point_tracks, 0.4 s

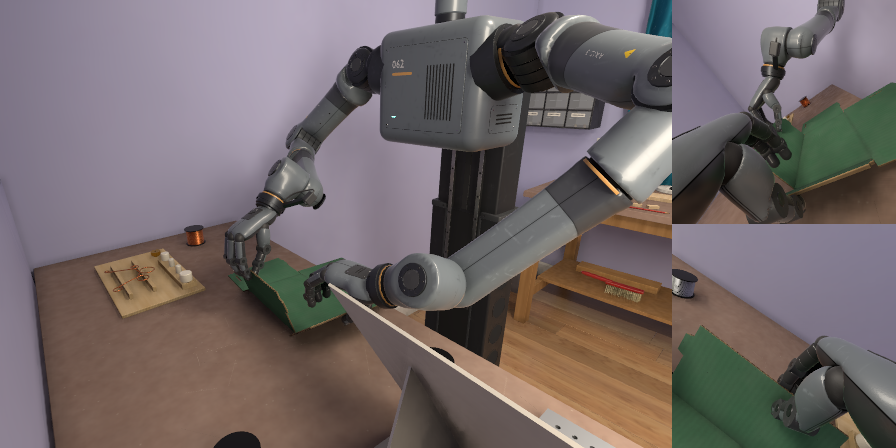R -177 99 784, -1 99 14, -75 8 -66, 0, tips 17 38 123, 24 54 124, 6 52 124, -13 51 119. L -1 144 675, -33 72 62, 68 63 -37, 44, tips 17 -17 123, 26 -76 124, 6 -78 124, -15 -75 121. Base. Camera 445, -2 -94 -34
0: (248.0, 213.1, 0.768)
1: (253.7, 270.1, 0.791)
2: (245.0, 271.8, 0.778)
3: (0.017, 0.038, 0.123)
4: (0.024, 0.054, 0.124)
5: (0.006, 0.052, 0.124)
6: (-0.013, 0.051, 0.119)
10: (359.1, 260.0, 0.601)
11: (346.7, 317.2, 0.664)
12: (322.3, 291.7, 0.687)
13: (0.017, -0.017, 0.123)
14: (0.026, -0.076, 0.124)
15: (0.006, -0.078, 0.124)
16: (-0.015, -0.075, 0.121)
base: (0.000, 0.000, 0.000)

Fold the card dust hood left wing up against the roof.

0: (247.0, 216.1, 0.768)
1: (253.1, 272.8, 0.792)
2: (244.4, 274.6, 0.779)
3: (0.016, 0.050, 0.119)
4: (0.023, 0.044, 0.120)
5: (0.006, 0.046, 0.121)
6: (-0.013, 0.048, 0.118)
10: (354.4, 256.3, 0.607)
11: (344.8, 314.9, 0.668)
12: (318.8, 288.1, 0.694)
13: (0.017, -0.013, 0.124)
14: (0.026, -0.078, 0.125)
15: (0.006, -0.079, 0.125)
16: (-0.015, -0.078, 0.121)
